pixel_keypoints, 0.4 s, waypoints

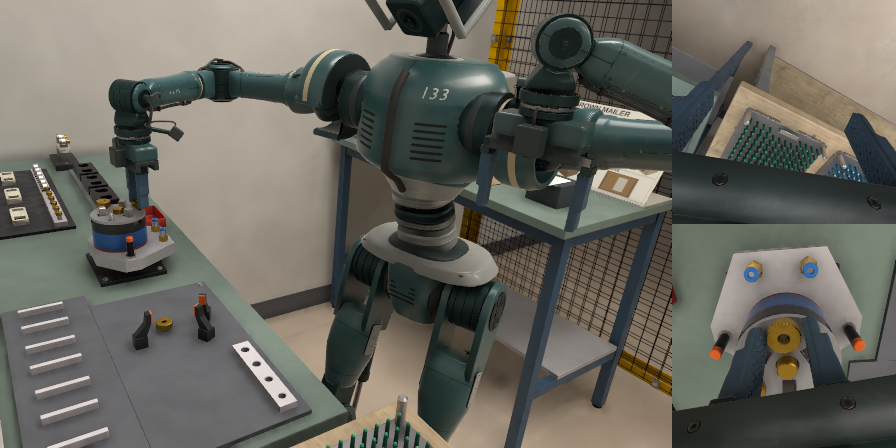R -405 -51 1115, -6 92 38, 67 32 -67, 32. L 249 -21 713, -6 92 38, 76 29 -58, 110. Base. Camera 536, 6 -92 -38

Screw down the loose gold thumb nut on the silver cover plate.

R299376500303459492304464508 L706339500 B500500500
